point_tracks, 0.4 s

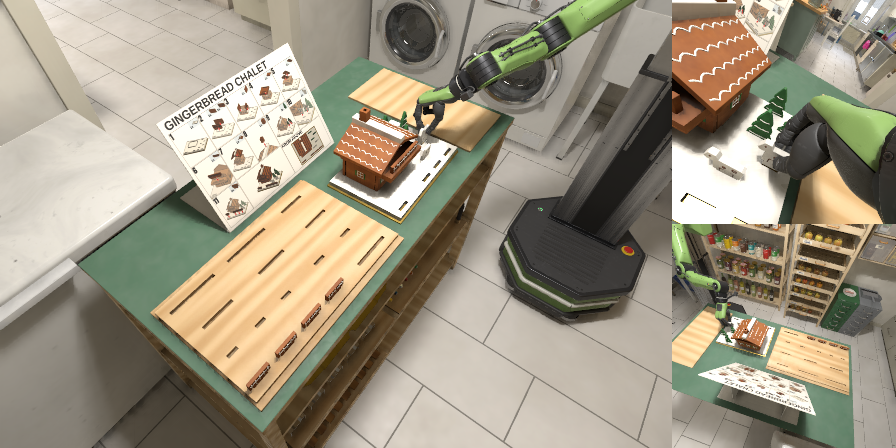R 250 -270 1195, -8 72 68, -83 -43 36, 4, tips 15 35 124, 24 54 126, 6 54 126, -10 43 56. Base. Camera 836, -1 -62 -78
0: (433.9, 87.3, 1.113)
1: (427.6, 128.9, 1.191)
2: (420.0, 126.0, 1.200)
3: (0.015, 0.035, 0.124)
4: (0.024, 0.054, 0.126)
5: (0.006, 0.054, 0.126)
6: (-0.010, 0.043, 0.056)
base: (0.000, 0.000, 0.000)

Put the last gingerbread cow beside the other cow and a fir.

0: (433.8, 88.6, 1.117)
1: (426.7, 129.8, 1.195)
2: (420.4, 127.3, 1.203)
3: (0.016, 0.046, 0.121)
4: (0.023, 0.049, 0.123)
5: (0.006, 0.048, 0.123)
6: (-0.010, 0.042, 0.056)
